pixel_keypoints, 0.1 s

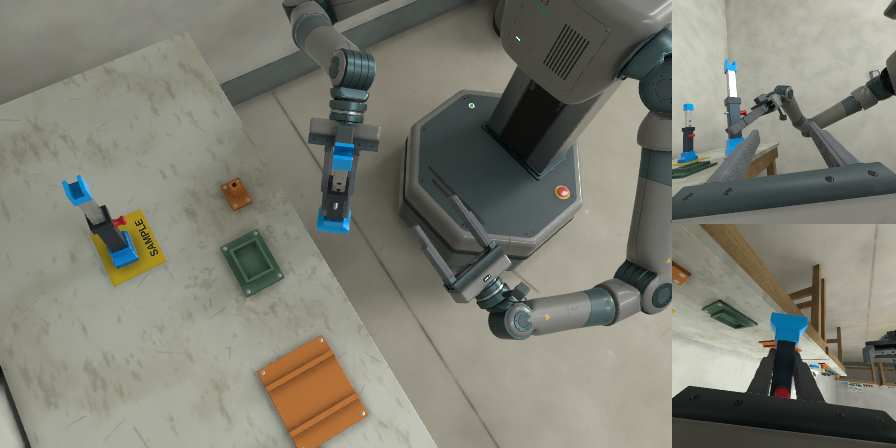R -1 -26 1147, -12 98 15, 99 12 0, 30. L 196 -15 1184, -59 -80 -8, 76 -58 29, 90. Base. Camera 1914, 6 -39 -92

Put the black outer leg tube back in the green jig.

R499392485476482486486487485 L633561500
